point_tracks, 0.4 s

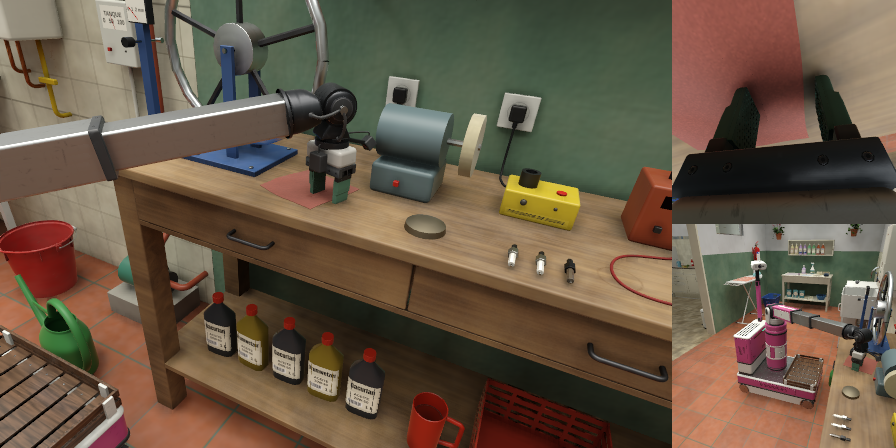R -16 -70 894, -7 88 48, 73 37 -57, 55. Camera 379, 7 -88 -48
0: (331.4, 135.4, 0.837)
1: (315.4, 184.7, 0.916)
2: (340.7, 196.0, 0.873)

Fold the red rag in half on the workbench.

0: (332.5, 136.9, 0.839)
1: (315.8, 186.3, 0.916)
2: (342.2, 197.1, 0.875)
